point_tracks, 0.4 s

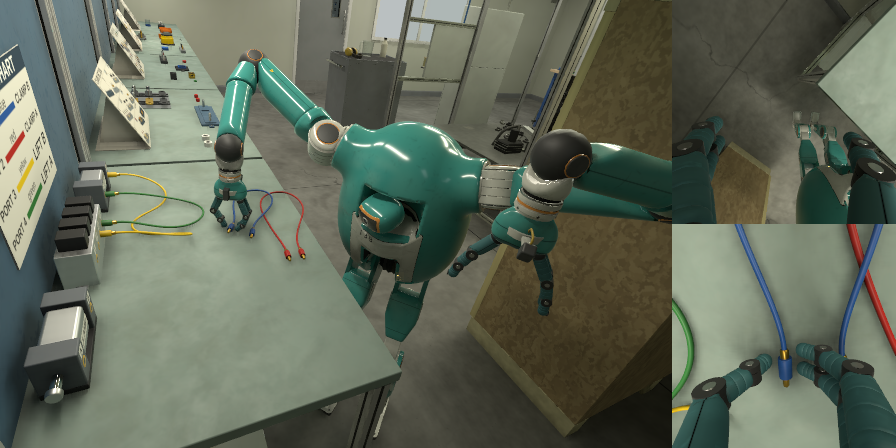R -308 -1 1083, -13 84 53, 99 14 2, 26, tips 0 -22 145, 12 21 146, -12 21 147. L 275 105 622, -12 84 53, -89 -33 31, 126, tips 0 75 145, 12 -74 147, -12 -74 147. Base. Camera 629, 12 -84 -53
0: (229.4, 186.1, 1.019)
1: (222.7, 221.4, 1.082)
2: (238.2, 223.6, 1.083)
3: (0.000, -0.022, 0.145)
4: (0.012, 0.021, 0.146)
5: (-0.012, 0.021, 0.147)
10: (525.5, 225.7, 0.559)
11: (454.3, 269.0, 0.645)
12: (543.2, 302.0, 0.600)
13: (0.000, 0.075, 0.145)
14: (0.012, -0.074, 0.147)
15: (-0.012, -0.074, 0.147)
base: (0.000, 0.000, 0.000)

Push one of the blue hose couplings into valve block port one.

0: (229.4, 186.3, 1.019)
1: (224.5, 221.8, 1.082)
2: (236.6, 223.5, 1.083)
3: (0.000, -0.017, 0.145)
4: (0.012, 0.017, 0.146)
5: (-0.012, 0.016, 0.146)
10: (525.4, 225.9, 0.559)
11: (454.3, 269.1, 0.645)
12: (543.2, 302.1, 0.600)
